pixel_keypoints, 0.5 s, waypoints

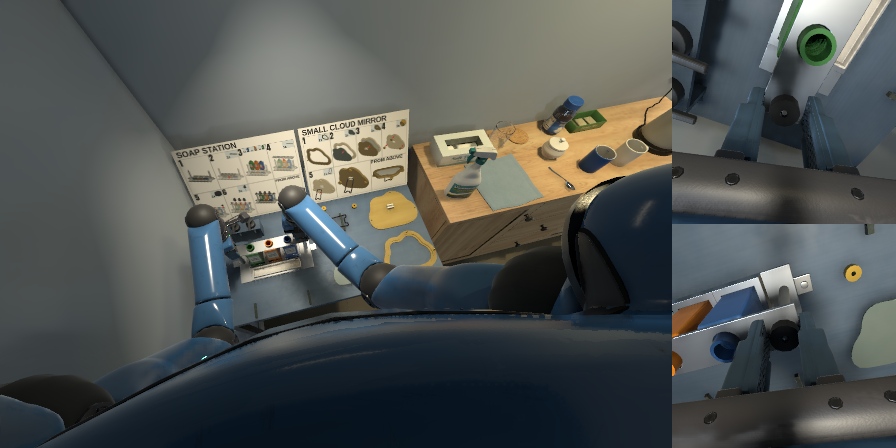R -113 37 909, 0 46 89, 99 -12 6, 28. L -338 87 883, 0 45 89, 46 79 -40, 34. Base. Camera 951, 0 -45 -89

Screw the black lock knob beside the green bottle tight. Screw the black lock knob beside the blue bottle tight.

R461490500461516500471514500 L382516500398545505395532495 B500500500
